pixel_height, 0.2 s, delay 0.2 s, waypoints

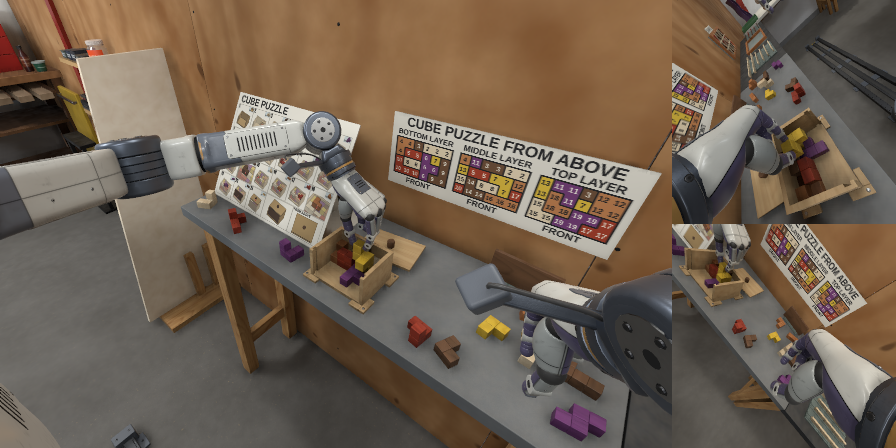R 202 324 197, 1 100 0, 35 0 94, 18, tips 15 24 124, 15 70 126, 6 43 74, -10 40 66, -22 39 60. L 46 422 521, 2 100 -3, -77 4 64, 6, tips 16 -33 125, 15 -64 126, 7 -45 66, -10 -42 58, -21 -41 53. Camera 516, 0 59 81, 100 0 0

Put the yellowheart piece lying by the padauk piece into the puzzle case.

R530364192501500500501t500500500i500500500m500500499r500500499l501501499 L359247080500501501494t501493498i501508498m500500500r500501501l500501501
